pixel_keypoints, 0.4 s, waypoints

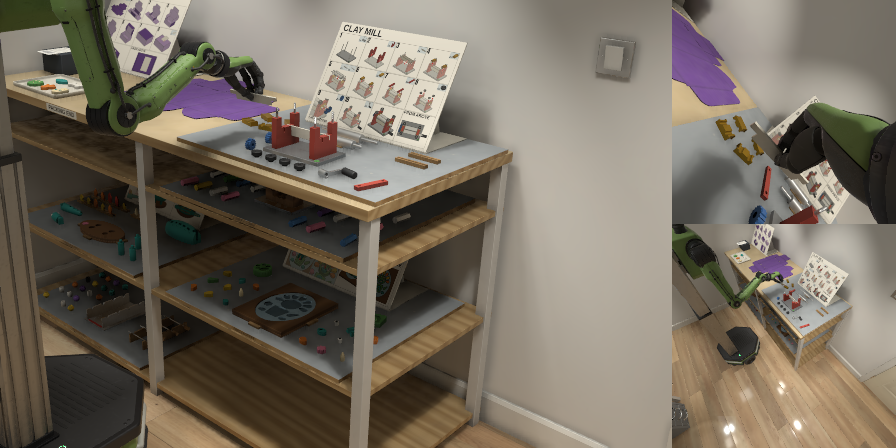R -219 -339 2173, 44 69 57, 36 -72 59, 0, tips 16 39 124, 21 54 125, 4 54 125, -13 49 121. Base. Camera 652, 3 -92 -38

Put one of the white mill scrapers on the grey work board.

R383289524405344525407336525t500511496i499494498m500497498r500500500 B500500500
